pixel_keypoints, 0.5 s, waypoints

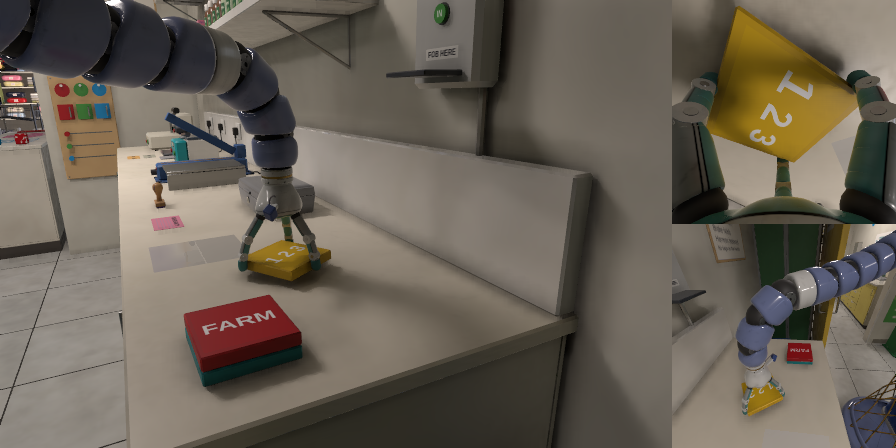R -106 64 887, 3 96 29, -84 -13 52, 142, tips 0 -79 147, 71 39 146, -69 38 146. Camera 339, -2 -96 -29

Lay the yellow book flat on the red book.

R441439488475538492417520486t500534504i446474502m556472499
